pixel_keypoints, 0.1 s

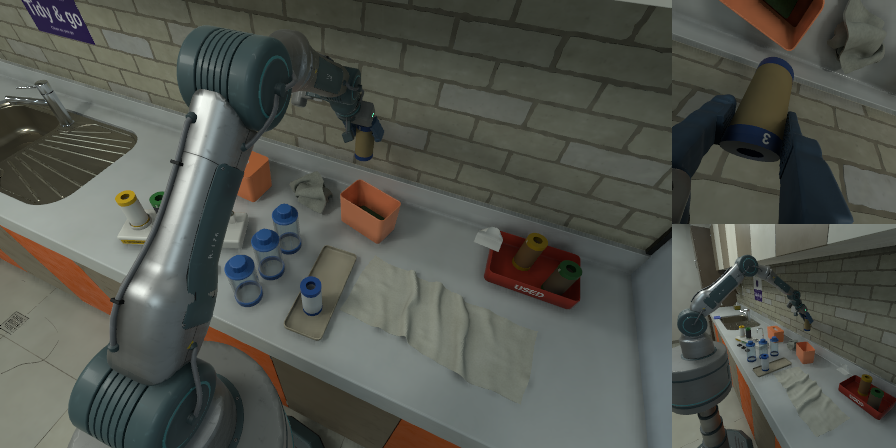R 59 -263 1002, 21 14 97, -92 -30 24, 56. Base. Camera 901, 1 -65 -76

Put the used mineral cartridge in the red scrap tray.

R533336495551370494529360495 B500500500
